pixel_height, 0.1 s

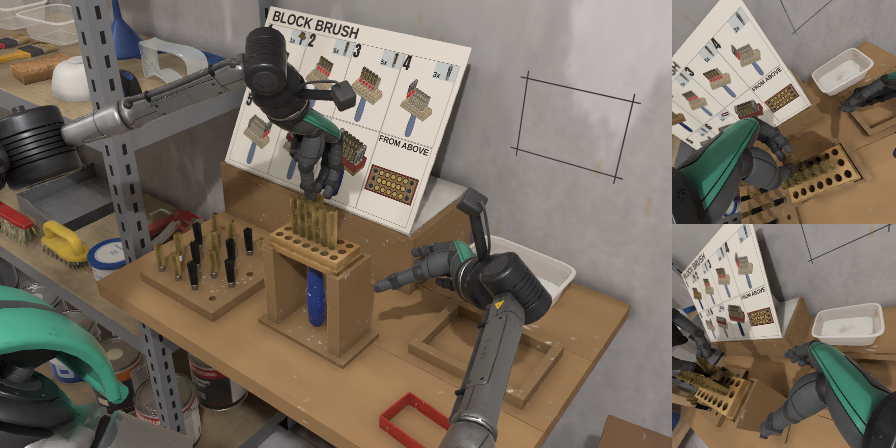R 86 545 756, -79 47 39, 52 17 84, 96, tips 15 -12 123, 21 106 124, 4 106 125, -12 107 122, -28 104 102. L -32 465 837, -8 99 -12, -54 -15 -83, 12, tips 15 -34 124, 23 -64 126, 6 -58 125, -10 -43 56, -22 -42 51. Base. Camera 692, -1 53 85, 100 1 0

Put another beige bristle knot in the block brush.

Rt500500500i500500500m500500500r500500500l500500500 L316190226500500500501t500501500i500502499m500497499r500503504l500503504 B500500500
